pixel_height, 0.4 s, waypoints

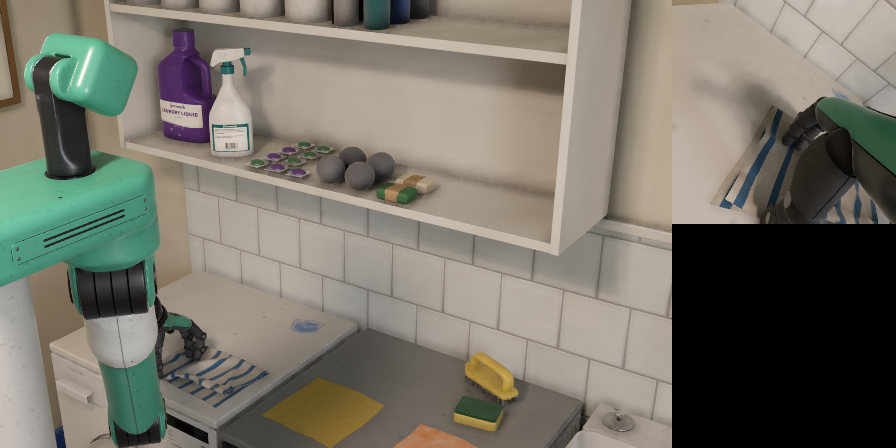R -408 1104 1814, 0 100 0, 58 0 82, 94, tips 21 1 153, 30 113 155, 6 117 154. Camera 1124, -1 38 93, 100 1 0

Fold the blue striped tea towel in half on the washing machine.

R173363018498500501511t500496500i500506500m500509500
